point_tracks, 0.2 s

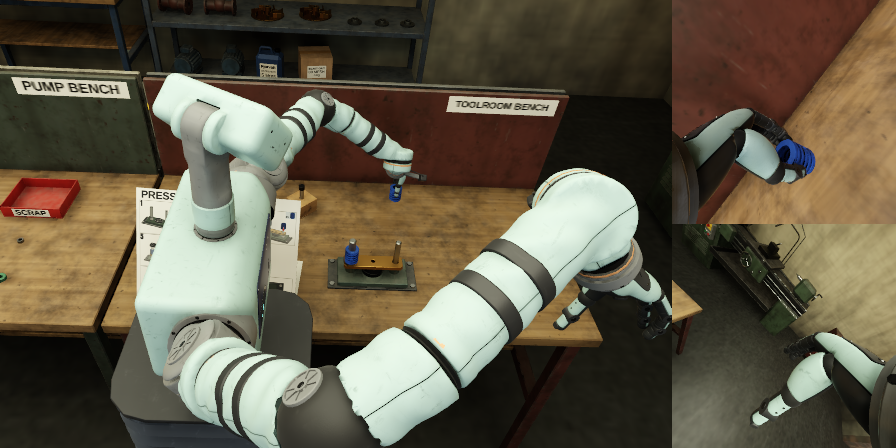R 311 116 591, -4 74 67, 100 3 3, 81, tips 13 -10 103, 18 89 104, 3 90 105. L 191 -110 1596, -4 74 67, -16 66 -74, 31, tips 13 -13 105, 18 -57 106, 4 -58 105. Base. Camera 1083, 4 -74 -67
0: (650.8, 249.9, 0.511)
1: (560.6, 321.8, 0.590)
2: (646.1, 324.3, 0.593)
3: (0.013, -0.010, 0.103)
4: (0.018, 0.089, 0.104)
5: (0.003, 0.090, 0.105)
10: (401.2, 156.1, 1.516)
11: (395.6, 192.8, 1.577)
12: (396.7, 182.9, 1.615)
13: (0.013, -0.013, 0.105)
14: (0.018, -0.057, 0.106)
15: (0.004, -0.058, 0.105)
base: (0.000, 0.000, 0.000)

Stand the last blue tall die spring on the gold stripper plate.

0: (651.0, 250.1, 0.511)
1: (560.7, 321.9, 0.590)
2: (646.2, 324.5, 0.592)
10: (402.5, 154.6, 1.480)
11: (397.2, 190.9, 1.547)
12: (397.2, 183.6, 1.574)
13: (0.014, -0.031, 0.101)
14: (0.017, -0.045, 0.102)
15: (0.004, -0.051, 0.103)
